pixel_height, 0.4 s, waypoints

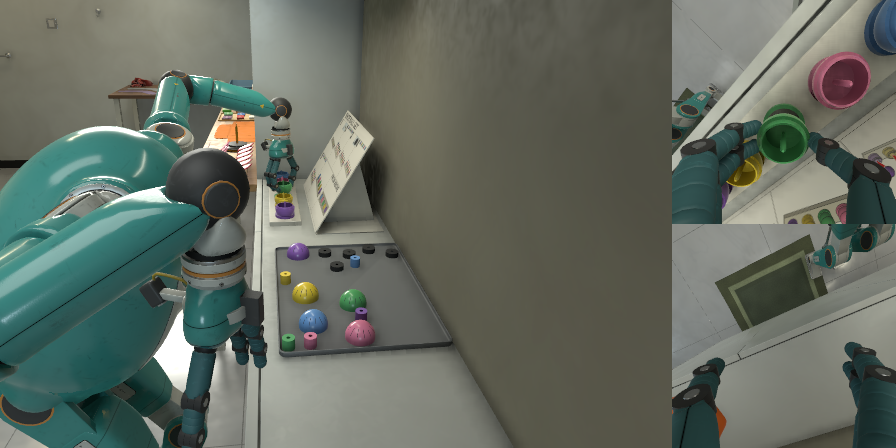R -111 375 416, 0 100 0, 23 0 97, 126, tips 0 -75 146, 12 74 147, -12 74 147. L -157 486 1489, 3 100 -3, 64 1 77, 48, tips 0 33 145, 12 -32 146, -12 -32 146. Base. Camera 543, 1 38 92, 100 -2 0

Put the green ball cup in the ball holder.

R224396168i500500500m500500500 L283188044500500500485t500490498i500508499m500509498 B500500500
